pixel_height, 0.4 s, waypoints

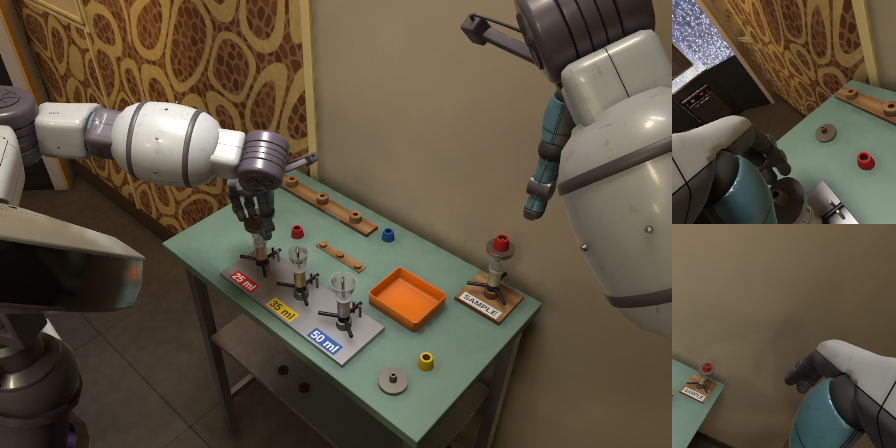R 262 392 551, 0 100 0, 75 0 66, 119, tips 21 -13 152, 30 130 154, 6 130 155. L -187 783 968, 1 100 0, 59 -1 -81, 65, tips 21 -15 153, 34 -100 155, 9 -100 154. Base. Camera 934, -1 63 77, 100 2 0

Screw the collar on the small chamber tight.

R570177544500500500500t500500500 L255220151500491502501t500500500i500500500m500500500 B500500500
